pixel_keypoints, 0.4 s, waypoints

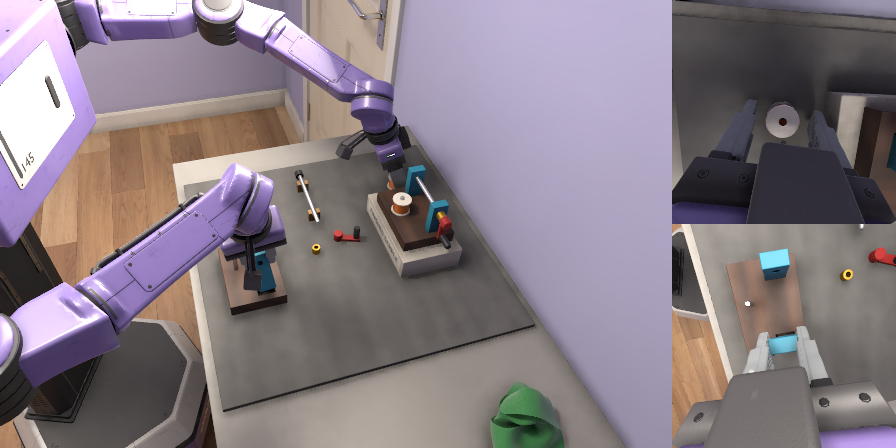R -129 54 882, -2 42 91, 95 -28 15, 29. L 132 -103 1149, 31 61 73, 18 71 -68, 60. Base. Camera 790, 3 -69 -72

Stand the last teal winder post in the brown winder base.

R412507507410557507433547505 L546367500564446500555410500 B500500500
